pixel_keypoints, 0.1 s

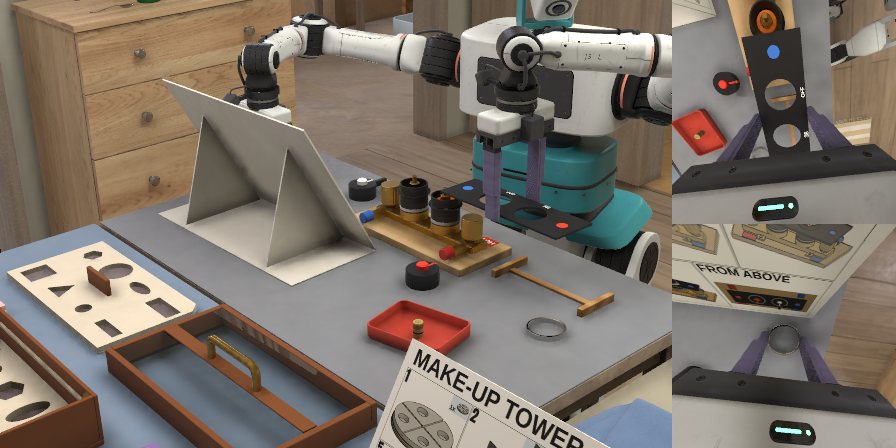R -140 -86 2101, 3 91 41, -63 -30 71, 59. L 289 -32 1670, 4 91 41, 80 -27 54, 83. Base. Camera 791, -3 -91 -41

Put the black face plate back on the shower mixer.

R428354500442443502422430498 L651351523668442521628463525 B500500500
